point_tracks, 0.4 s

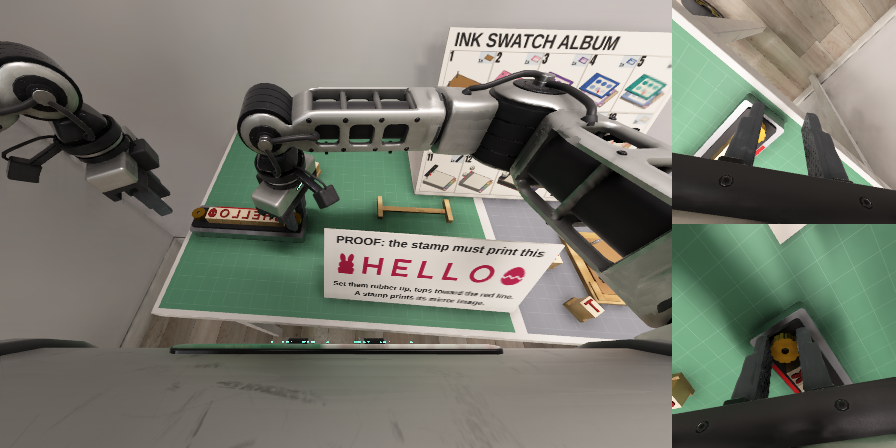R -78 -12 439, 0 52 86, -43 77 -47, 24. L -327 -45 421, 1 52 86, -44 -77 47, 36. Base. Head 0 59. Camera 418, 0 -52 -86
0: (283.2, 173.8, 0.336)
1: (301.0, 208.6, 0.449)
2: (289.6, 225.8, 0.429)
10: (104.5, 147.7, 0.318)
11: (159.9, 188.8, 0.434)
12: (162.3, 210.2, 0.408)
base: (0.000, 0.000, 0.000)
head: (0.001, 1.029)

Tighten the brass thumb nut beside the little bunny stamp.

0: (283.2, 173.9, 0.336)
1: (302.0, 210.2, 0.447)
2: (288.5, 224.1, 0.431)
10: (104.6, 147.8, 0.319)
11: (159.9, 188.8, 0.434)
12: (162.3, 210.2, 0.408)
